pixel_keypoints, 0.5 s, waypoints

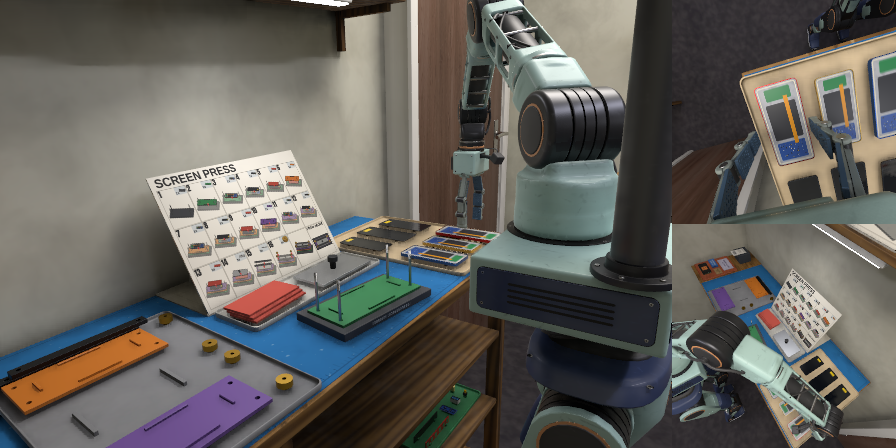R 362 -19 1326, 5 96 27, -63 24 -74, 85. Base. Camera 430, -5 -96 -28

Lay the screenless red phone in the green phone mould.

R632428502639486503623500503 B500500500
